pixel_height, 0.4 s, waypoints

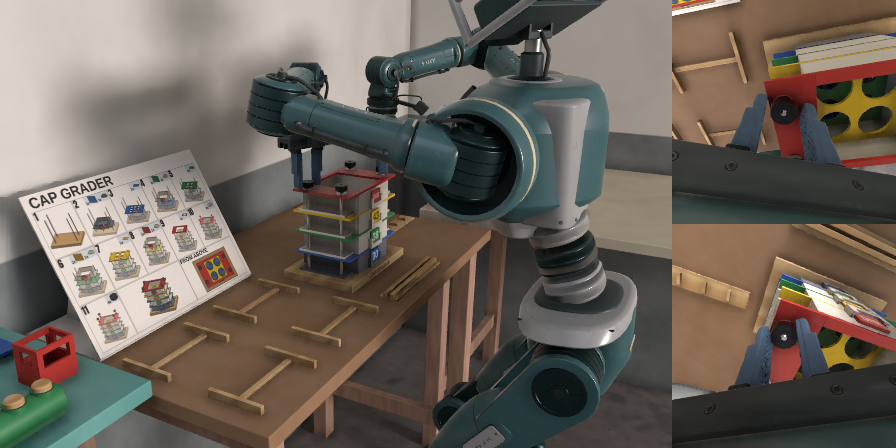R 101 369 1482, 0 100 0, 6 0 -100, 25. L -61 369 1362, 0 100 0, 79 0 61, 34. Base. Camera 584, 0 32 95, 100 0 0

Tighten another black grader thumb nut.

R381165215500554500490 L306180215500404500500
